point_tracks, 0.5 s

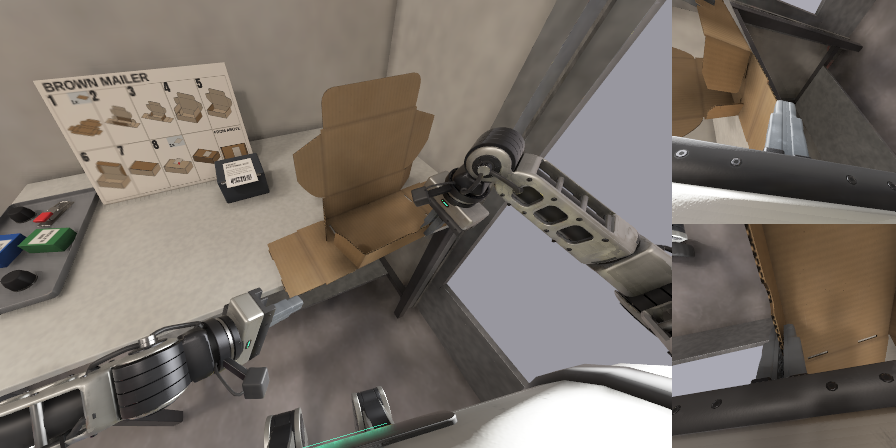R 205 9 500, -10 52 85, -47 -78 42, 3. L -77 149 416, 62 -11 78, -36 84 40, 0. Base. Head -12 48. Camera 1277, 0 -67 -74
0: (457.6, 193.1, 0.398)
1: (430.4, 231.2, 0.495)
2: (423.8, 223.3, 0.505)
10: (230.0, 335.2, 0.323)
11: (291.9, 306.8, 0.420)
12: (294.9, 299.3, 0.412)
base: (0.000, 0.000, 0.000)
head: (-0.210, 0.836)

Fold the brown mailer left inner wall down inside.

0: (457.3, 193.2, 0.399)
1: (430.1, 231.0, 0.496)
2: (424.1, 223.9, 0.505)
10: (243.0, 338.1, 0.360)
11: (296.0, 308.8, 0.459)
12: (298.6, 301.9, 0.451)
